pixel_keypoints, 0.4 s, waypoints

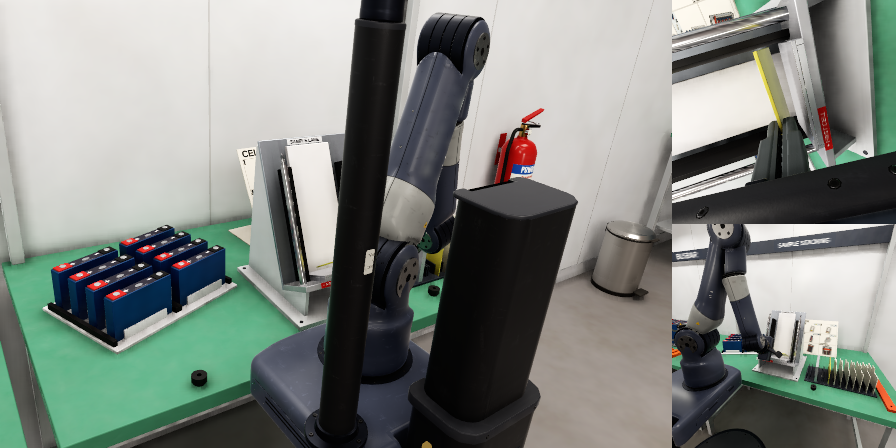R 67 62 1221, -53 22 82, 29 96 -7, 2. Base. Camera 704, 8 -91 -40

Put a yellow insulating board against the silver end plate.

R561530501527539501529550501
